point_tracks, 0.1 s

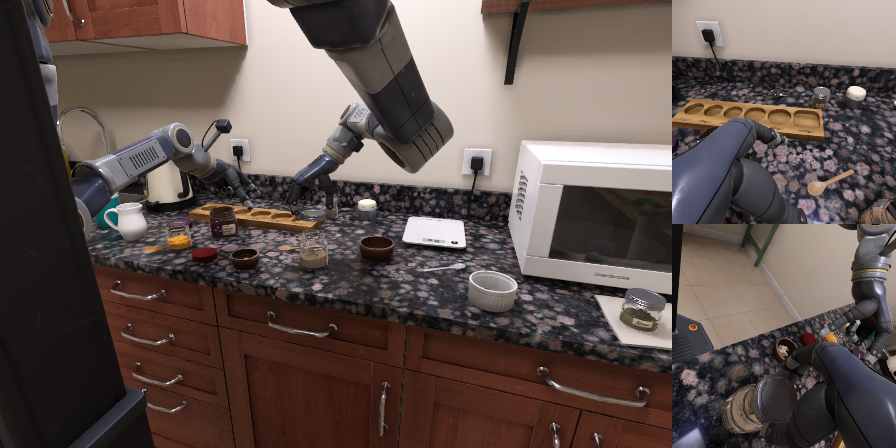R -57 -27 863, 2 94 34, -98 7 -16, 52, tips 16 11 125, 24 79 125, 7 77 125, -10 43 56, -22 42 51. L -213 -64 915, 59 73 33, 9 35 -93, 92, tips 16 8 124, 23 -97 127, 6 -101 126, -10 -41 66, -21 -39 60. Base. Camera 409, -1 -94 -35
0: (309.2, 161.6, 0.823)
1: (326.2, 210.8, 0.869)
2: (296.2, 212.9, 0.858)
3: (0.016, 0.011, 0.125)
4: (0.024, 0.079, 0.125)
5: (0.007, 0.077, 0.125)
6: (-0.010, 0.043, 0.056)
7: (-0.022, 0.042, 0.051)
10: (217.1, 160.1, 0.875)
11: (247.5, 204.4, 0.863)
12: (253.1, 191.7, 0.967)
13: (0.016, 0.008, 0.124)
14: (0.023, -0.097, 0.127)
15: (0.006, -0.101, 0.126)
16: (-0.010, -0.041, 0.066)
17: (-0.021, -0.039, 0.060)
base: (0.000, 0.000, 0.000)

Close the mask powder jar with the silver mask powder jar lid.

0: (309.2, 169.0, 0.827)
1: (323.0, 217.5, 0.874)
2: (299.4, 219.3, 0.865)
3: (0.018, 0.050, 0.116)
4: (0.021, 0.059, 0.122)
5: (0.006, 0.060, 0.120)
6: (-0.010, 0.044, 0.055)
7: (-0.021, 0.041, 0.052)
10: (217.1, 160.1, 0.874)
11: (247.4, 204.4, 0.862)
12: (253.1, 191.7, 0.966)
13: (0.016, 0.008, 0.125)
14: (0.024, -0.101, 0.126)
15: (0.006, -0.100, 0.126)
16: (-0.010, -0.041, 0.065)
